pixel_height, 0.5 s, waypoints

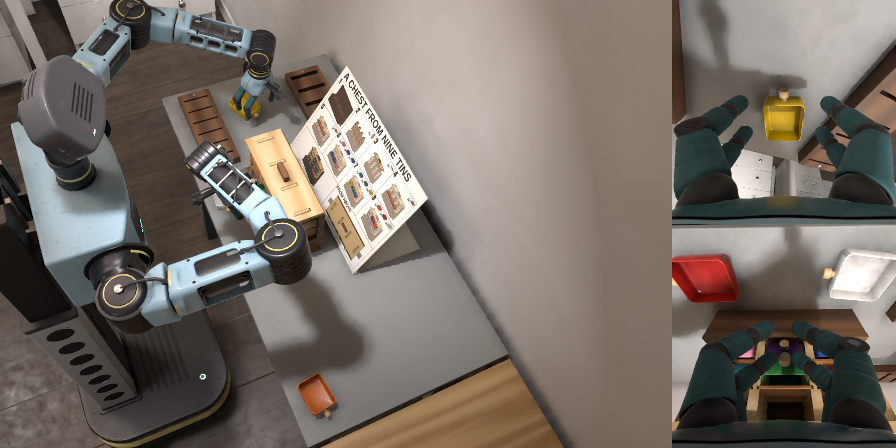R -115 1236 776, 32 94 14, -42 0 91, 15, tips 19 -17 129, 19 15 128, -19 15 128, -19 -15 128. L -119 1284 1137, -11 99 9, -66 0 -75, 71, tips 19 44 131, 19 -43 131, -19 -43 131, -19 43 131. Base. Camera 1352, 7 86 51, 100 -8 0

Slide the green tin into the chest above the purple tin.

R257198117500500500511t500495502i500507503m500507503r500493503 L254101068500500500501t500500500i500500500m500500500r500500500 B500500500
